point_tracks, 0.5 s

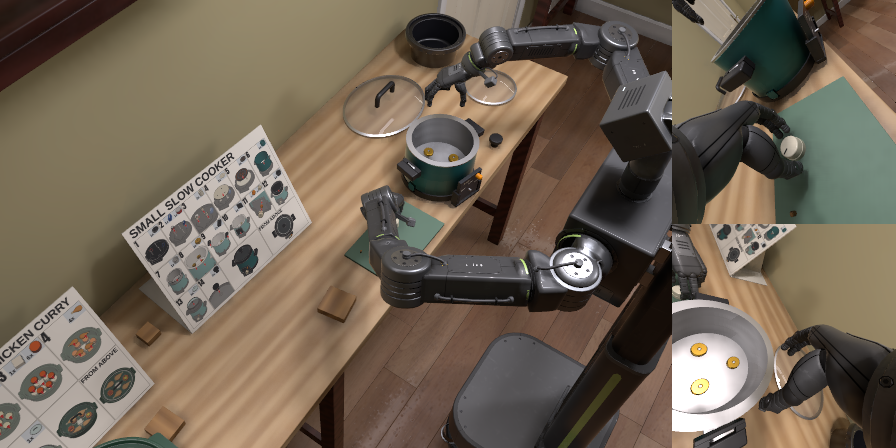R 284 -315 1737, 1 60 80, -100 -7 7, 70, tips 13 -2 104, 20 81 105, 6 81 106, -9 34 55, -19 34 49. L 146 -11 1719, 1 60 80, -35 75 -56, 42, tips 12 -12 105, 20 -66 105, 5 -66 105, -8 -34 56, -18 -33 50. Base. Camera 1399, 0 -60 -80
0: (451.0, 64.6, 1.641)
1: (462.6, 102.4, 1.734)
2: (427.4, 100.2, 1.739)
3: (0.013, -0.002, 0.104)
4: (0.020, 0.081, 0.105)
5: (0.006, 0.081, 0.106)
6: (-0.009, 0.034, 0.055)
7: (-0.019, 0.034, 0.049)
10: (395.0, 188.8, 1.623)
11: (388.5, 228.0, 1.701)
12: (395.8, 209.9, 1.736)
13: (0.012, -0.012, 0.105)
14: (0.020, -0.066, 0.105)
15: (0.005, -0.066, 0.105)
16: (-0.008, -0.034, 0.056)
17: (-0.018, -0.033, 0.050)
base: (0.000, 0.000, 0.000)

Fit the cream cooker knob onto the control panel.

0: (450.9, 64.6, 1.641)
1: (462.6, 102.4, 1.733)
2: (427.3, 100.3, 1.739)
3: (0.012, -0.003, 0.104)
5: (0.005, 0.081, 0.106)
6: (-0.009, 0.034, 0.056)
7: (-0.018, 0.034, 0.049)
10: (394.8, 191.0, 1.629)
11: (388.4, 230.0, 1.708)
12: (395.6, 211.9, 1.742)
13: (0.012, -0.012, 0.104)
